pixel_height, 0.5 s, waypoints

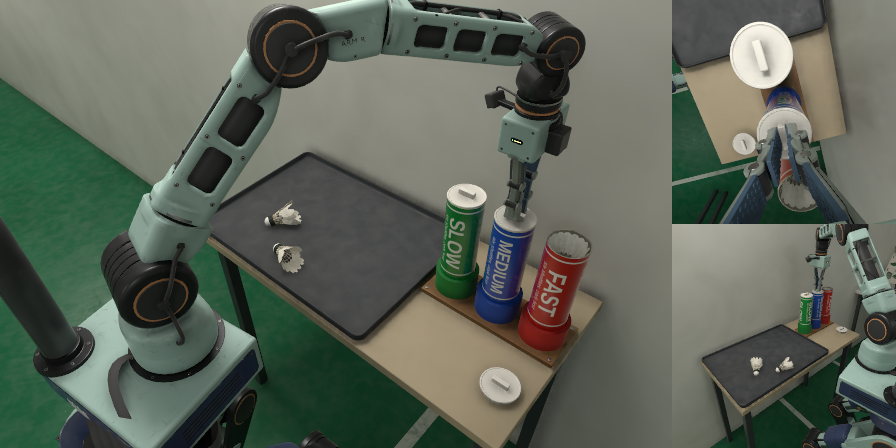R 269 573 678, 0 100 0, 69 0 73, 9. Camera 845, -4 66 75, 100 6 0

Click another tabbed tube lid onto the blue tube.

R516204276500500501498
